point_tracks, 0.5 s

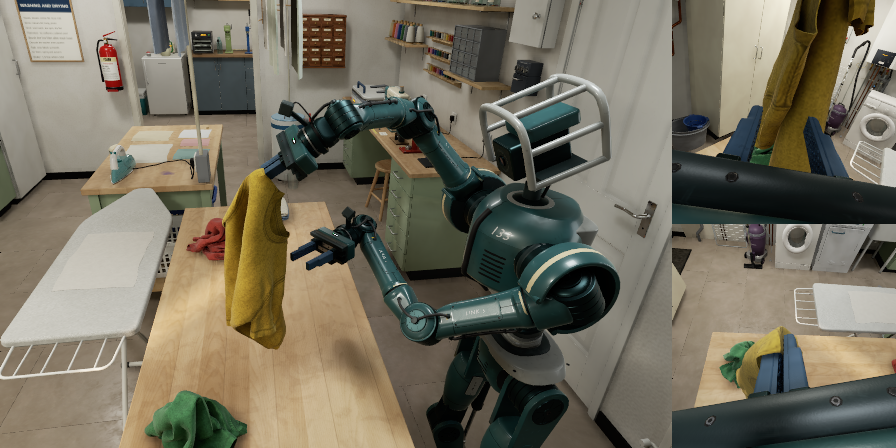R -158 -93 928, -83 52 19, -27 -67 69, 2. L -77 84 1069, -70 34 -62, -71 -34 62, 45. Base. Camera 1790, 2 -89 -46
0: (305.4, 144.1, 0.905)
1: (257.7, 180.5, 0.920)
2: (256.0, 173.8, 0.935)
10: (338.1, 240.4, 1.144)
11: (293.0, 253.6, 1.089)
12: (311.5, 264.5, 1.049)
base: (0.000, 0.000, 0.000)

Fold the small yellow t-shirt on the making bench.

0: (305.5, 144.1, 0.905)
1: (257.6, 180.1, 0.921)
2: (256.1, 174.1, 0.934)
10: (333.4, 243.6, 1.122)
11: (287.2, 257.6, 1.067)
12: (305.8, 268.6, 1.027)
